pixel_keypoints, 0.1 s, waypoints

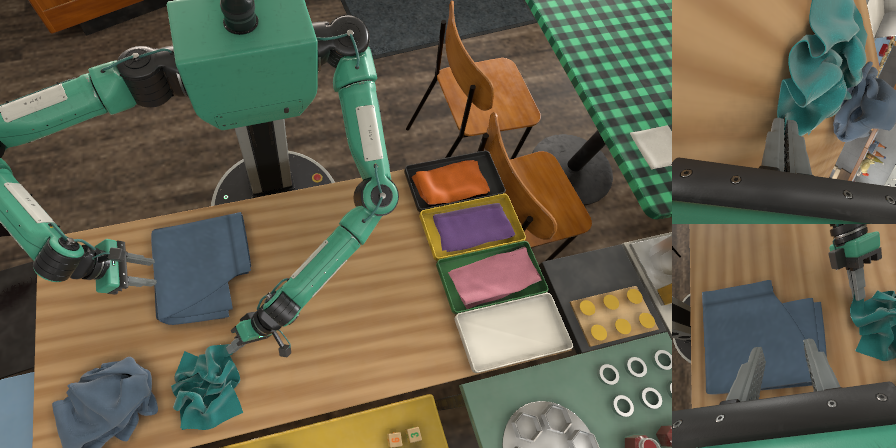R -445 115 1087, 53 22 82, 25 89 -39, 42. L -277 333 1226, -68 60 42, -54 -3 -84, 2. Base. Camera 1293, 3 -41 -91

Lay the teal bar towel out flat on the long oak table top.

R266560500312552500314589500 L416648446389682460399678464 B500499500
